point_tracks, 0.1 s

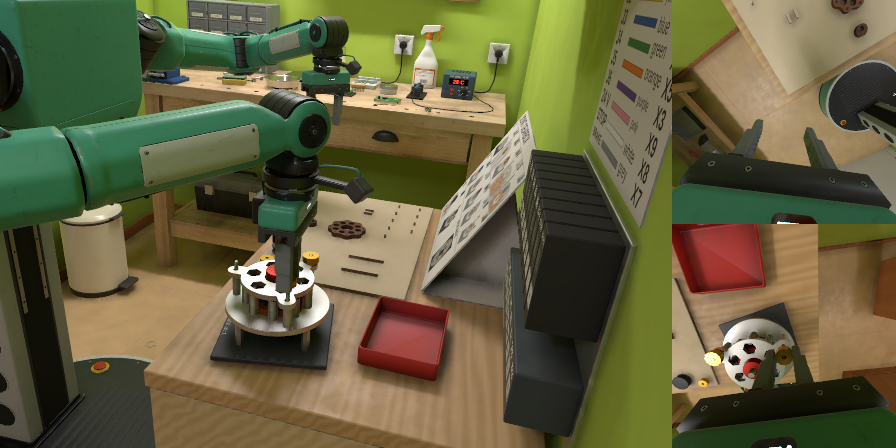R -64 72 736, -6 91 41, -21 39 -90, 23. L -29 -254 1353, -6 91 41, -84 17 -52, 60. Camera 503, 6 -91 -41
0: (289.7, 193.4, 0.687)
1: (291.8, 269.6, 0.755)
2: (282.5, 285.0, 0.716)
10: (325.8, 70.1, 1.304)
11: (309.1, 121.3, 1.333)
12: (336.8, 118.8, 1.374)

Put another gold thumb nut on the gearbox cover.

0: (289.6, 194.8, 0.687)
1: (291.3, 271.7, 0.753)
2: (282.8, 285.3, 0.719)
10: (325.8, 70.1, 1.305)
11: (309.0, 121.2, 1.333)
12: (336.8, 118.7, 1.374)
